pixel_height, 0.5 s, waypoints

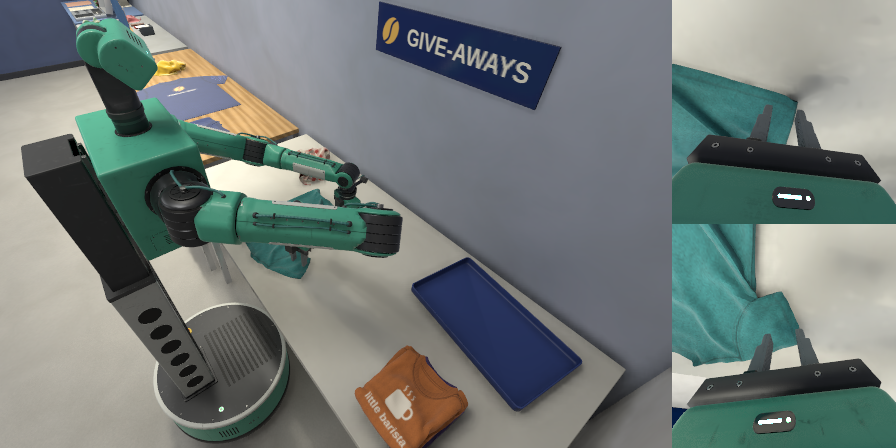R -131 895 769, 0 100 0, 85 0 -53, 34. L 40 901 983, 1 100 1, 56 1 -83, 34. Base. Camera 950, 0 69 73, 100 0 0

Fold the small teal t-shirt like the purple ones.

R299267015500488500500 L344225015499502501500 B500500500
